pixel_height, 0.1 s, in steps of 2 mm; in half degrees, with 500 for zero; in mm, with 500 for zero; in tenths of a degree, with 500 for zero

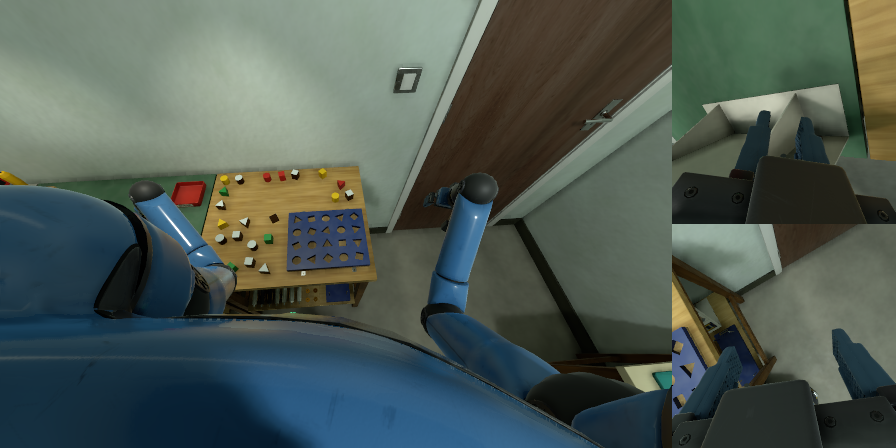R 348 607 417, 11 90 42, 97 0 -26, 94. L -621 693 380, -45 89 1, 80 41 -44, 28. Base. Camera 1636, 0 87 50, 100 0 0

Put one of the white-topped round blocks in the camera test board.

R441205515500500500500 L159227471500500500500 B500501501
